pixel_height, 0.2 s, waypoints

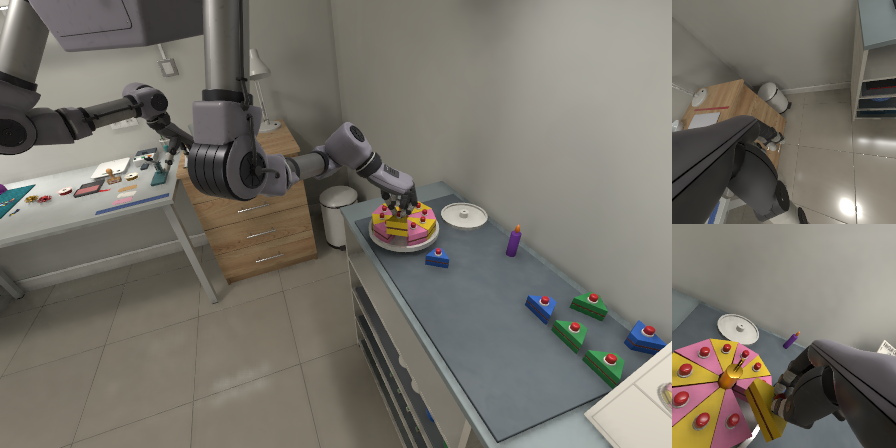R 109 463 678, 5 100 -3, 99 -6 -15, 5, tips 15 37 124, 21 57 126, 5 57 125, -12 42 56, -28 40 51. L -532 392 937, -19 94 -28, -48 -34 -81, 96, tips 15 12 123, 26 -105 124, 5 -106 125, -16 -106 122, -40 -102 103. Base. Camera 604, -6 58 81, 99 11 0

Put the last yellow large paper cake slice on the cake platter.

R397211136500500500495t501511496i499492497m500495498r500500500l500501499 L183165212501500499500 B500500500
